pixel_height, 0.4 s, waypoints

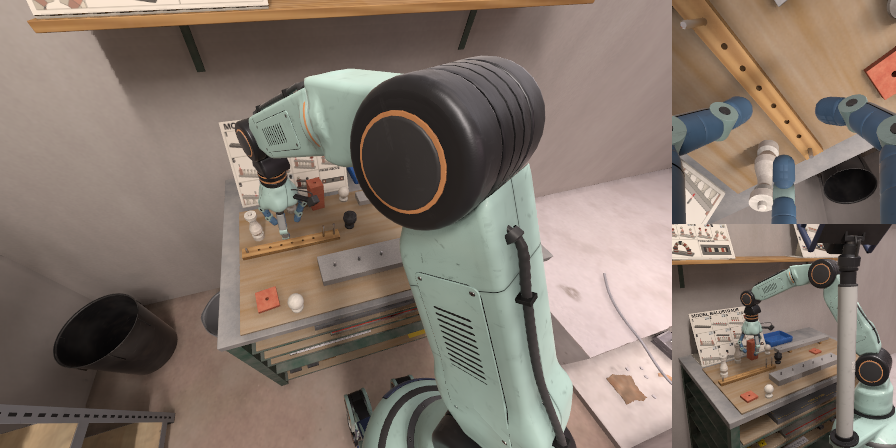R -134 477 401, 1 100 0, -77 0 -64, 51, tips 0 -34 147, 29 17 146, -29 16 147. Base. Head -14 50. Camera 646, 0 77 64, 100 0 0

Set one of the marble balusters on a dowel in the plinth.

R247204171501547501503t500499500i502501500m498501500 B500500500 E500500
